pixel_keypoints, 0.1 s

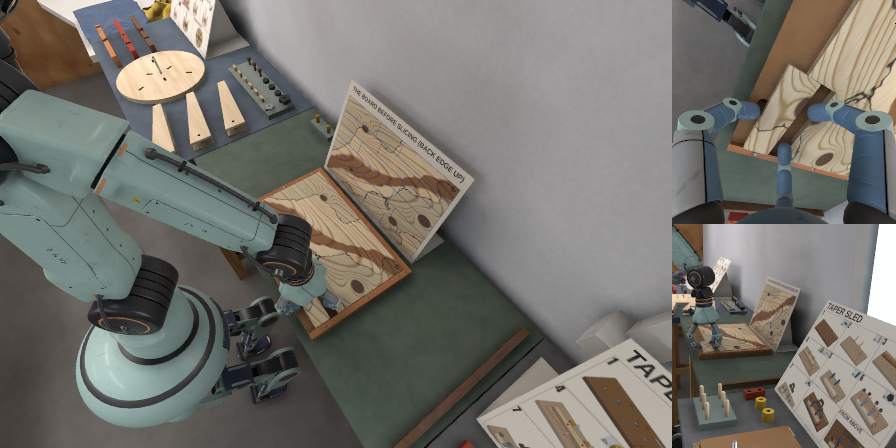R -53 157 687, 9 49 86, 83 -52 21, 59, tips 0 -38 139, 31 19 138, -32 19 139. Base. Camera 693, 0 -54 -84

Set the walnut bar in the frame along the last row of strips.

R468574502464616505493589501t500501499i500499500m500500500 B500500500
